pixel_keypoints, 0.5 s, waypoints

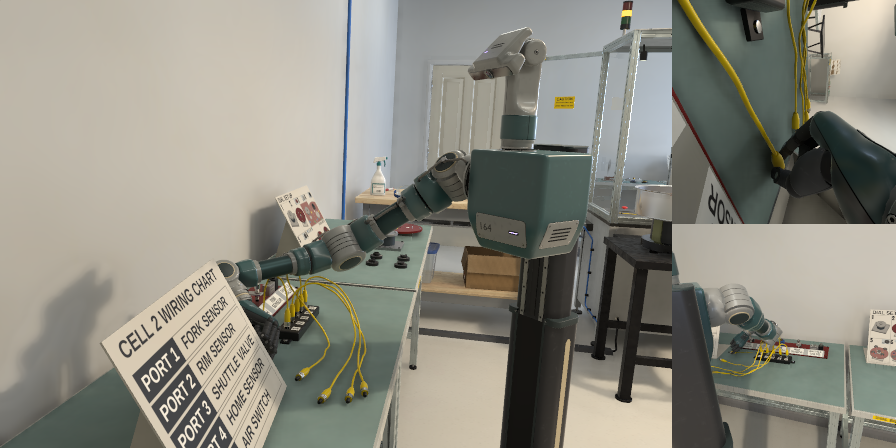R -167 302 1179, -3 83 -56, 100 3 -1, 2, tips 15 35 124, 16 58 126, 6 44 65, -10 40 57, -21 40 52. Base. Camera 535, 3 -98 -18

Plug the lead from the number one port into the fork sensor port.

R429612502420686502427687502t502519493i503482493m500501497r500502499l500500499
